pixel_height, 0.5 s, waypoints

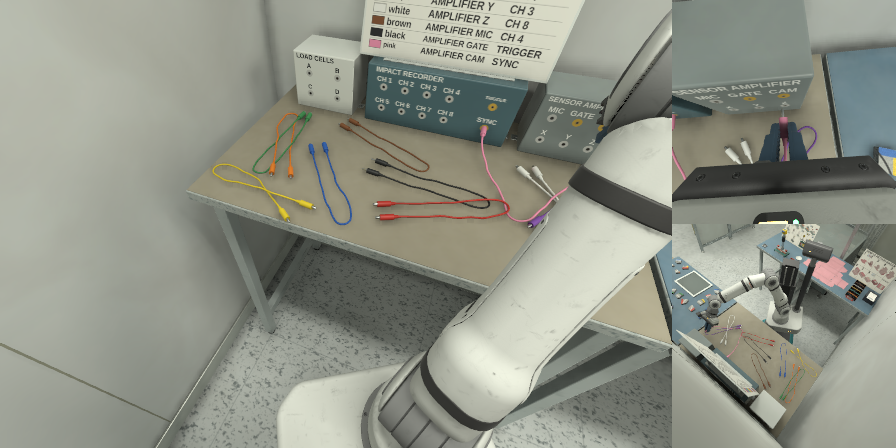R 546 369 547, 20 85 48, 93 0 -37, 11. Base. Head -10 49. Camera 475, 0 76 65, 100 0 0

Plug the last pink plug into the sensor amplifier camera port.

R608133106500500500489 B499500500 E501500
